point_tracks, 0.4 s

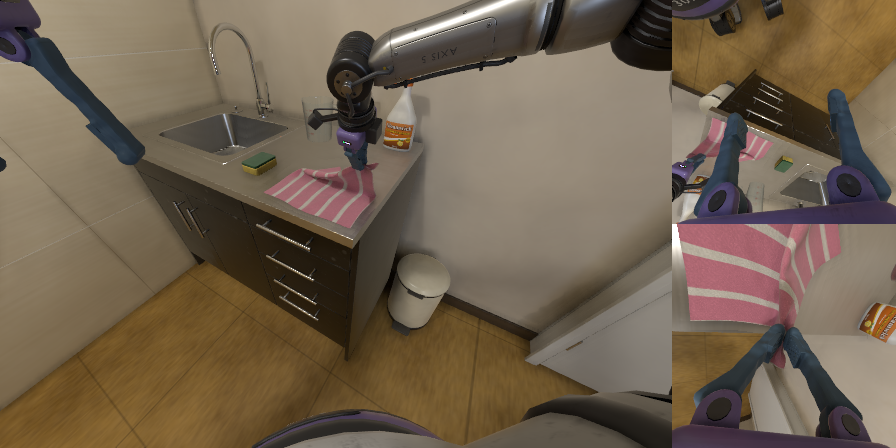R 54 -145 520, 14 40 91, 45 -84 30, 1. L -256 -63 206, 0 75 67, -97 16 -19, 100. Camera 1264, 0 -75 -66
0: (355.7, 118.2, 0.411)
1: (356.4, 164.2, 0.517)
2: (360.2, 157.3, 0.523)
10: (-120.3, -48.5, 0.126)
11: (-26.4, 161.9, 0.195)
12: (130.8, 147.7, 0.217)

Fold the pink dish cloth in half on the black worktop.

0: (350.3, 124.1, 0.406)
1: (353.3, 168.9, 0.511)
2: (357.2, 161.8, 0.518)
10: (-119.2, -48.4, 0.126)
11: (-25.7, 161.7, 0.195)
12: (131.2, 147.6, 0.217)
